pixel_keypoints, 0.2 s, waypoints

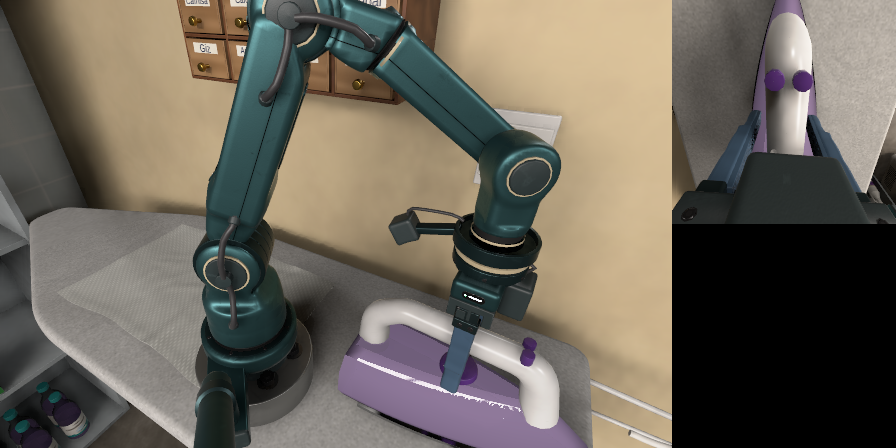R 138 151 394, 0 84 54, -55 45 -70, 50. Camera 1307, 0 -84 -54

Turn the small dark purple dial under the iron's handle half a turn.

R646578500619663510624743489
